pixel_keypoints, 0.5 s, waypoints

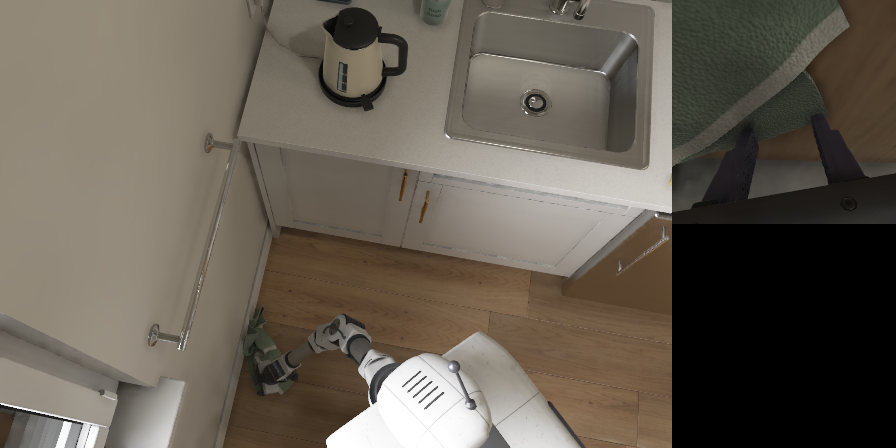R -273 566 2403, -41 43 81, 26 90 -35, 47. Camera 2470, -1 -35 -94

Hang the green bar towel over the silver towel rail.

R433726502420723502424751502
